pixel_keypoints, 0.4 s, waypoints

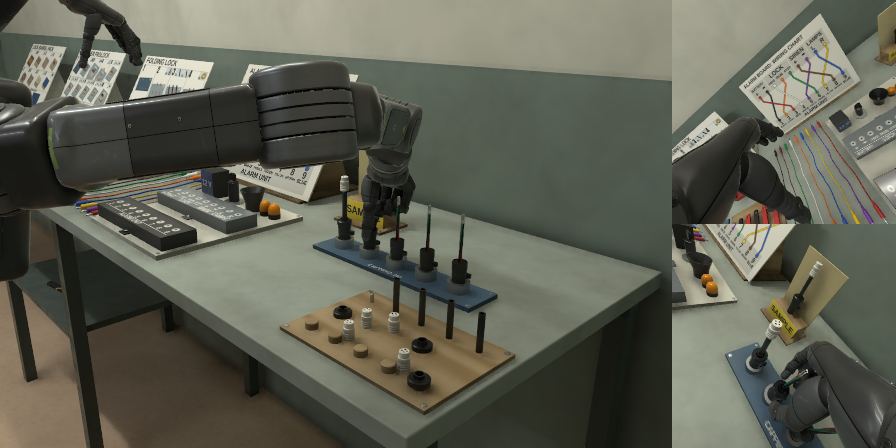R 56 6 1028, -18 92 34, 27 -28 92, 21, tips 14 22 124, 15 72 125, 7 44 74, -10 40 66, -22 39 59. L -467 -338 1280, 0 95 32, -74 22 -64, 96, tips 15 12 123, 21 -106 124, 4 -106 125, -13 -107 122, -28 -104 102. Base. Camera 1197, 0 -95 -32

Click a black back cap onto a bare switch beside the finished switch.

R547401498531508504534500496t500506500i500493500m500500500r500500500l500500500 L269165500248258500302254500 B500500500
